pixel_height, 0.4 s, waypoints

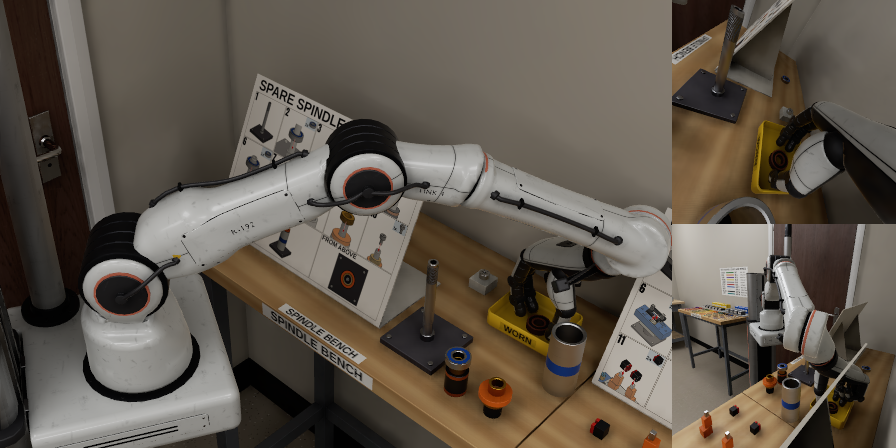R 345 1050 1161, -2 100 3, -44 -4 90, 46, tips 21 32 177, 34 100 178, 9 100 178, -14 57 91, -30 55 83. Base. Camera 1078, 0 60 80, 100 -1 0

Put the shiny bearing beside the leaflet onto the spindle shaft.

R540310042500500501501t500500500i500500500m501500500r500500503l501500501 B500500500
